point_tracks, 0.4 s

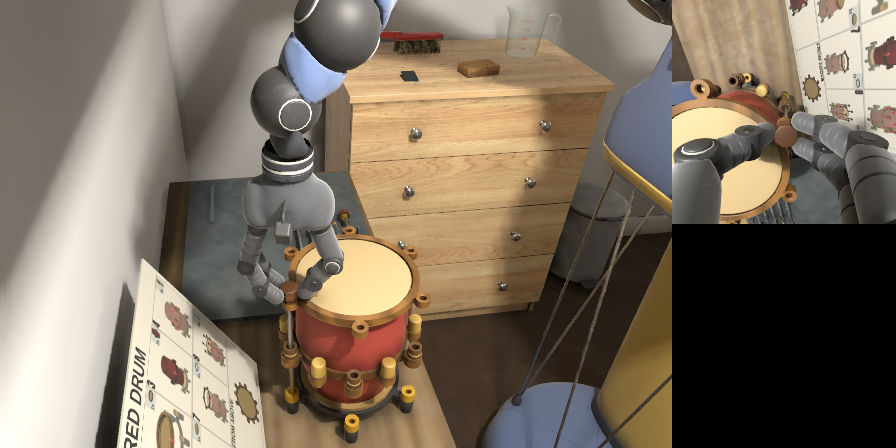R -62 83 752, -3 81 58, -100 -7 4, 17, tips 0 -21 176, 15 17 177, -15 21 178. Base. Camera 782, 3 -81 -58
0: (287.9, 210.7, 0.682)
1: (303.2, 284.9, 0.751)
2: (275.8, 282.9, 0.753)
3: (0.000, -0.021, 0.176)
4: (0.015, 0.017, 0.177)
5: (-0.015, 0.021, 0.178)
base: (0.000, 0.000, 0.000)

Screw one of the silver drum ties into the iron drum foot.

0: (285.6, 211.9, 0.681)
1: (292.4, 289.2, 0.744)
2: (282.8, 281.1, 0.757)
3: (0.000, -0.010, 0.172)
4: (0.015, 0.012, 0.175)
5: (-0.015, 0.010, 0.175)
